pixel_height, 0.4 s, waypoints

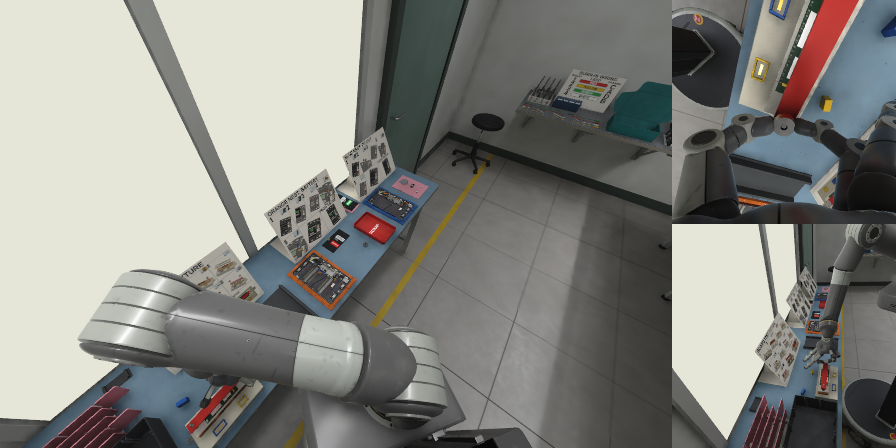R -334 970 156, 0 100 0, -94 -1 33, 22, tips 0 -24 158, 30 124 158, 0 21 160, -30 121 160. Base. Camera 1061, 0 76 65, 100 0 0

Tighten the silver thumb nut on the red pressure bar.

R237374091500500500483t500518489i500487510m500470482r500489508 B500500500
